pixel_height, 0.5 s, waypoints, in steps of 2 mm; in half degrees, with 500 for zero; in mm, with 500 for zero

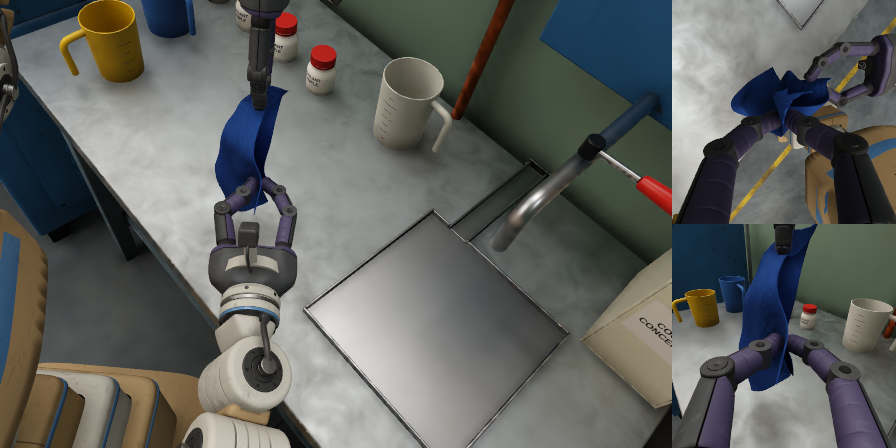R -34 502 363, -2 10 99, 100 1 2, 0, tips 0 -7 146, 0 7 148. L -38 426 442, -2 93 -37, -5 -37 -93, 0, tips 0 8 146, 0 -9 147. Camera 1490, 10 84 53, 99 -12 0

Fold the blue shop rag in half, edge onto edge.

R229181503479506500500t500534478i500453462 L241100513500500500500t500468478i500544466
